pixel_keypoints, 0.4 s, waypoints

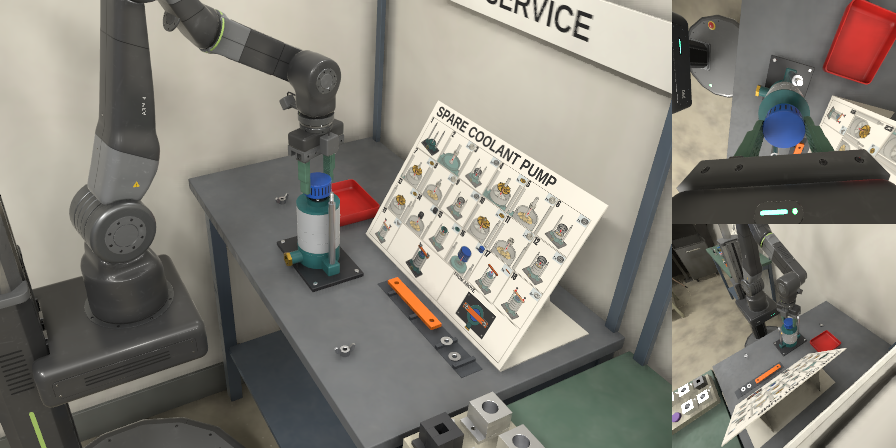R -38 -86 1354, 0 84 55, 68 -40 61, 56. Base. Camera 873, 0 -83 -55

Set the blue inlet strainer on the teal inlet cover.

R479366507469456509492437504
